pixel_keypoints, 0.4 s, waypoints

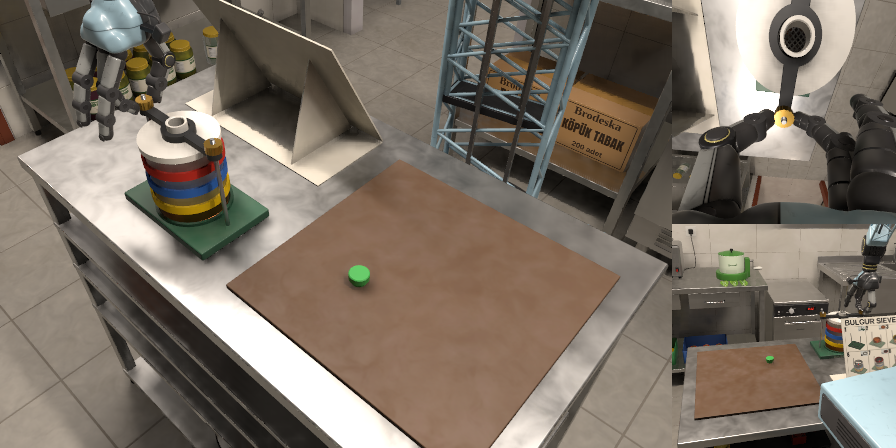R -324 -212 976, 1 73 69, -62 54 -57, 20, tips 0 -23 175, 30 95 177, 0 20 177, -30 94 176. Base. Camera 718, -1 -72 -69

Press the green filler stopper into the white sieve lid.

R289207500313305496301314505t500524489i500500500m500465483r500500500 B500500500
